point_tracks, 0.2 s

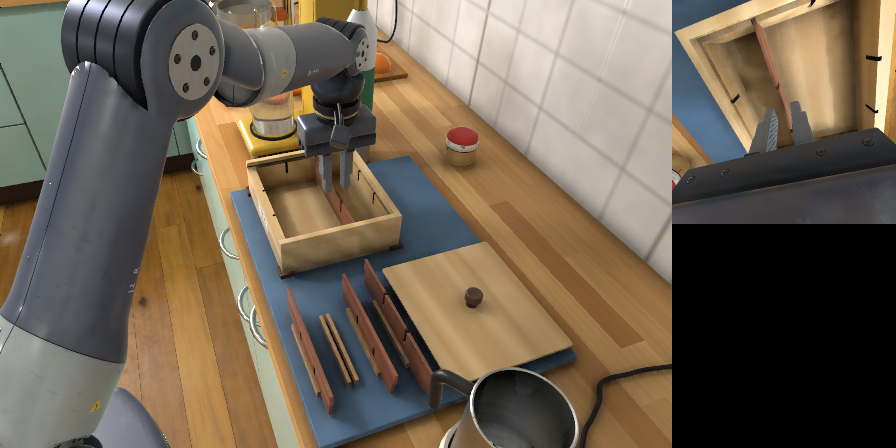R 0 -68 839, -1 75 66, -94 22 -27, 20. Camera 1499, 1 -75 -66
0: (335.7, 115.3, 0.759)
1: (346.3, 178.4, 0.844)
2: (323.3, 183.3, 0.833)

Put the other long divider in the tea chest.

0: (342.0, 105.9, 0.721)
1: (352.4, 173.1, 0.806)
2: (328.4, 178.2, 0.795)
